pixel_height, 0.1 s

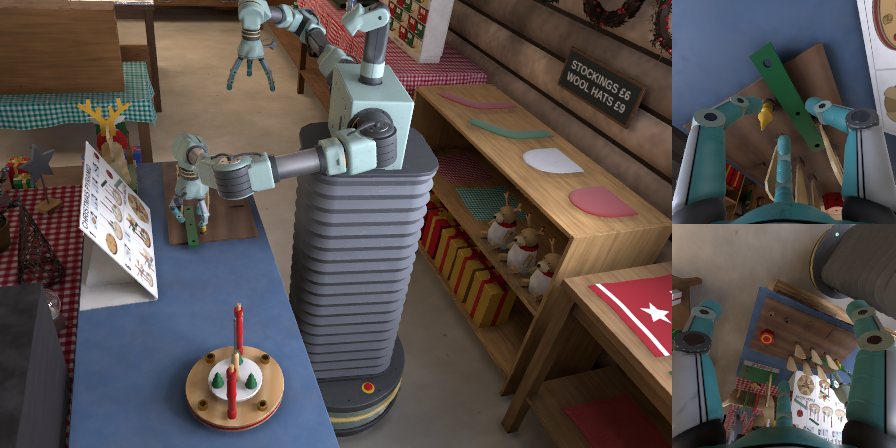R -217 727 1774, 0 100 0, 17 0 -99, 142, tips 0 -82 147, 71 41 147, -71 41 147. L -331 998 1341, 0 100 0, -95 0 -30, 56, tips 0 36 147, 31 -18 147, -32 -18 146. Base. Camera 1066, 6 59 81, 99 -10 0

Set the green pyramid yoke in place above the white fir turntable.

R250081339i500500500m500500500 L193224039499500500501t500500500i500499500m500500500 B500500500
